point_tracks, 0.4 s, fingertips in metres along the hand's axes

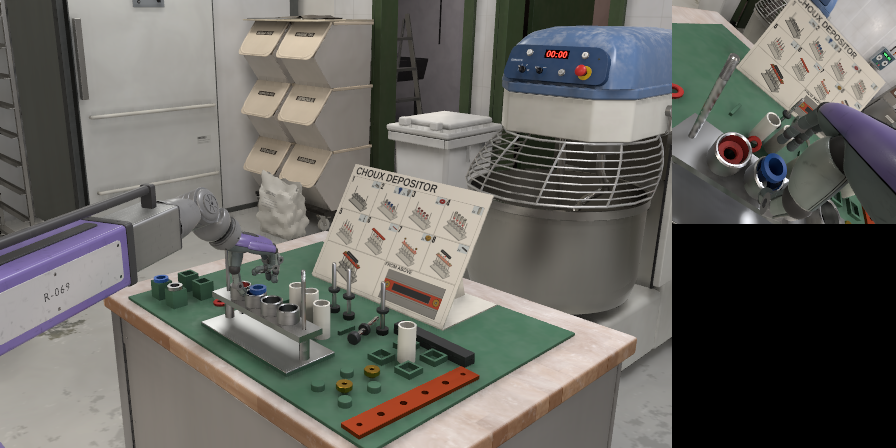R -156 116 1388, 11 91 39, 73 -34 59, 56, tips 15 11 122, 24 82 123, 6 82 123, -8 31 78, -18 32 71. Base. Camera 1550, 0 -95 -30
0: (247.2, 226.5, 1.341)
1: (241.4, 288.8, 1.365)
2: (271.8, 273.9, 1.410)
3 thumb: (0.015, 0.011, 0.122)
4 index: (0.024, 0.082, 0.123)
5 middle: (0.006, 0.082, 0.123)
6 ring: (-0.008, 0.031, 0.078)
7 little: (-0.018, 0.032, 0.071)
base: (0.000, 0.000, 0.000)

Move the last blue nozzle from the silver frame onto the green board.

0: (261.1, 226.9, 1.364)
1: (245.1, 287.7, 1.371)
2: (272.1, 281.8, 1.416)
3 thumb: (0.015, 0.016, 0.122)
4 index: (0.024, 0.079, 0.123)
5 middle: (0.006, 0.078, 0.123)
6 ring: (-0.009, 0.031, 0.078)
